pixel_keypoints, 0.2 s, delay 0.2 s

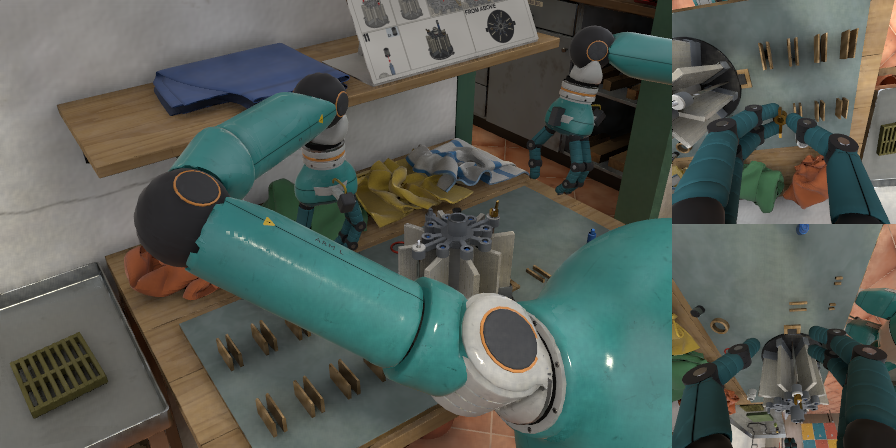R 391 -83 1142, -16 90 41, 51 43 -75, 53, tips 0 -36 145, 12 35 146, -12 35 146. L -8 37 943, 6 85 53, -93 23 -27, 5, tips 0 11 145, 12 -12 146, -12 -11 146. Base. Camera 753, -6 -85 -53

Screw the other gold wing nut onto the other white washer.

R732336500696419502728443498t500500500i500501500m500501500 L526404512523512511535507510t500494497i500504499m500504499
